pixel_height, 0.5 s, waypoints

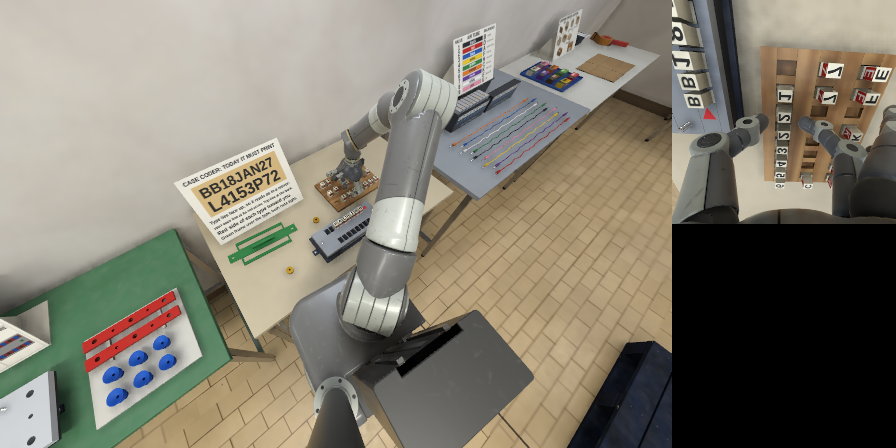R 63 803 688, -1 100 1, -60 -1 80, 40, tips 0 -33 176, 30 125 157, 0 30 178, -30 125 157. Base. Camera 872, 0 85 53, 100 0 0

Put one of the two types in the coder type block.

R348191047500501500474t500513500i500499500m500486499r500499501
